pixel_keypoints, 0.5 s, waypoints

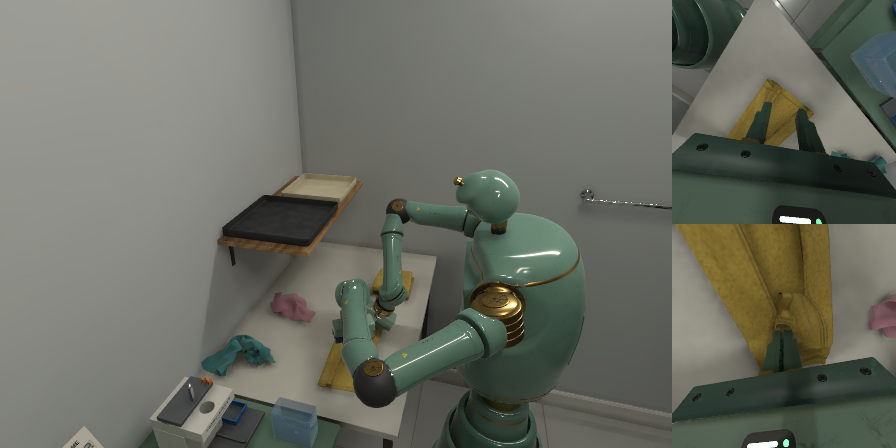R 107 380 1453, -37 77 52, -88 -48 7, 2. L 52 372 1182, 4 90 43, -98 13 -18, 34. Base. Camera 1010, -3 -90 -43

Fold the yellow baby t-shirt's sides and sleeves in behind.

R541623500530659499527657499 L516643500 B500500500
